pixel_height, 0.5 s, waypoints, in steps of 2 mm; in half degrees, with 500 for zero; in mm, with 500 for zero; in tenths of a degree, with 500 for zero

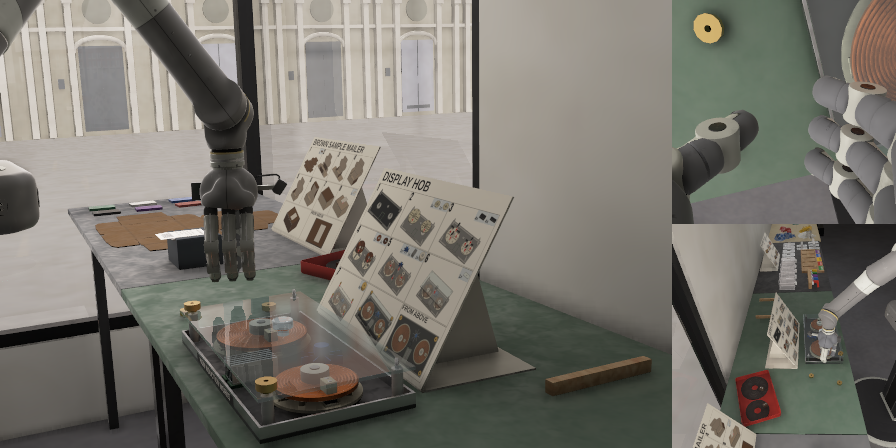R -197 327 1342, 0 100 -1, 6 -1 -100, 37, tips 0 -31 175, 30 28 178, 0 29 178, -30 28 178. Base. Camera 1292, -1 19 98, 100 4 0

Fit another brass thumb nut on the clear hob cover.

R249266474501382500499t500500500i500499500m500500500r500499500 B500500500
